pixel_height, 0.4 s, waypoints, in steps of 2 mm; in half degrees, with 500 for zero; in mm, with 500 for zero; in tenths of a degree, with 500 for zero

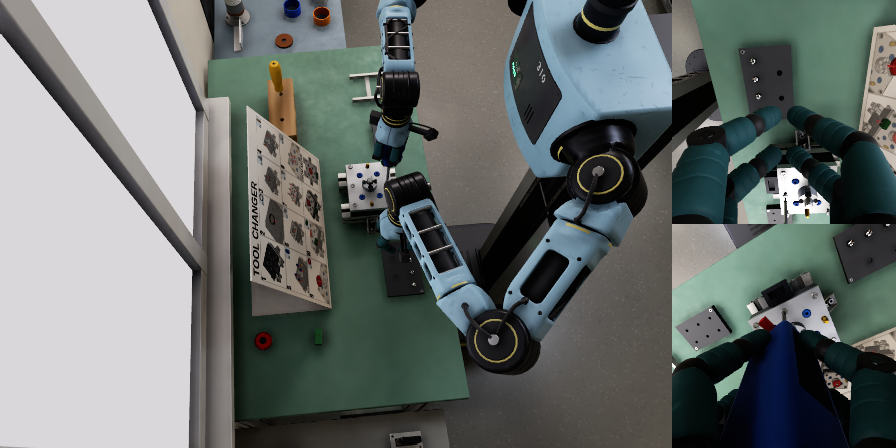R 99 1036 644, -1 100 1, -37 1 -93, 19, tips 20 -17 129, 19 18 130, -19 17 130, -19 -17 130. L 107 1073 440, 0 100 0, -100 0 -1, 3, tips 19 10 131, 19 -10 131, -19 -9 131, -19 10 131. Base. Camera 2106, -2 91 41, 100 2 0

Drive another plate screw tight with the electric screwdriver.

R389151536501500499485t498525487i500461475m500462475r502539474 L396240517t500500499i500501500m500500500r500500500 B500500500
